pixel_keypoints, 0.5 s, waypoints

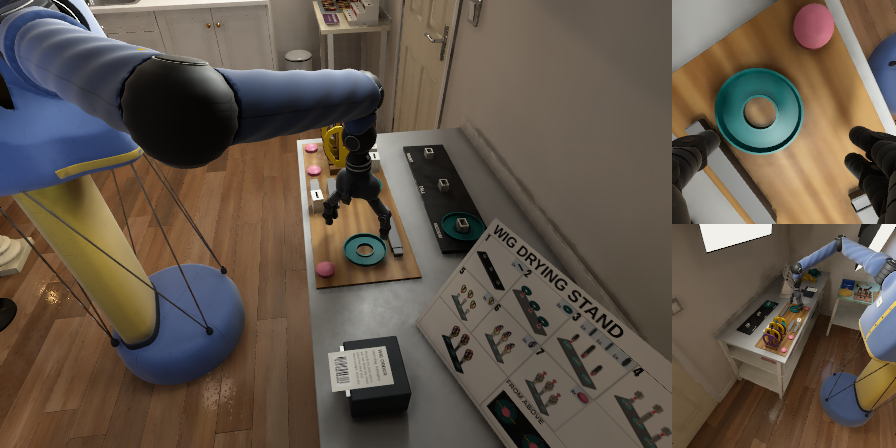R 56 1 997, 2 73 68, -88 -30 36, 132, tips 0 -78 177, 15 76 178, -15 76 178. Base. Camera 1556, -2 -74 -68

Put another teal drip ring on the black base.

R529463483554534476502500491t500500501i500500500m500501500 B500500500
